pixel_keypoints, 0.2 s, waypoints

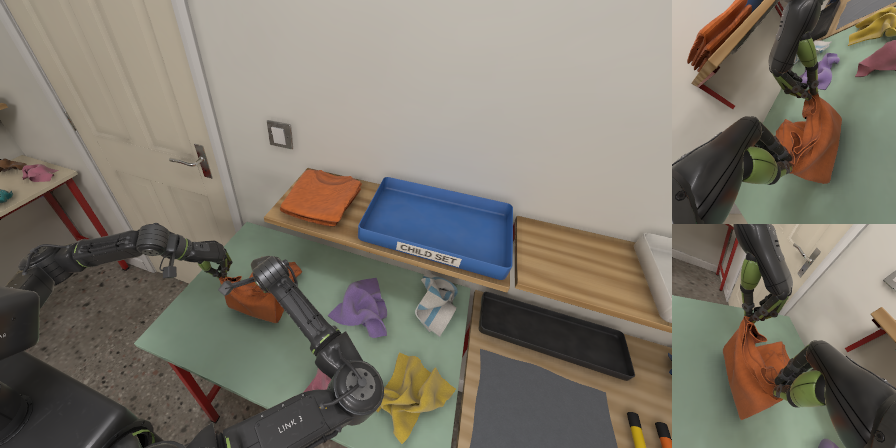R -204 177 927, -3 68 73, -38 -68 62, 0, tips 15 39 126, 20 54 126, 4 53 127, -13 47 121, -27 49 110. L -336 149 960, 7 70 71, -90 35 -26, 0, tips 12 -41 125, 17 -52 126, 3 -50 125, -13 -47 122, -28 -49 109. Base. Camera 923, 0 -75 -67

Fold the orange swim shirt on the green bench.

R426544516433585516431573520t502525490i500486495m500490495r500500500l500501500 L375525517387565519394561518t506475490i503517493m501505498r500500500l500500500 B500500500
